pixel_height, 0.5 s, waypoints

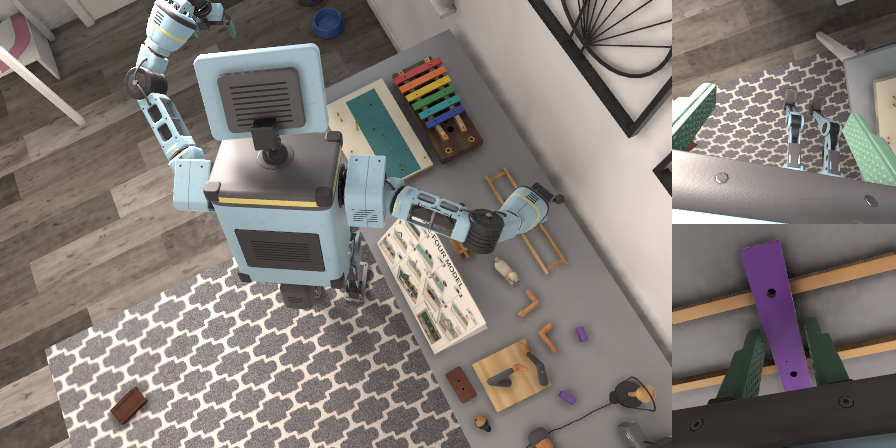R 405 1905 596, 0 100 0, 42 0 -91, 36. L -582 1518 1136, 0 100 0, 100 0 -9, 110. Base. Camera 1926, -12 95 30, 99 12 0

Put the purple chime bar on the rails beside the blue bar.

R525216036500500500482 L214032408
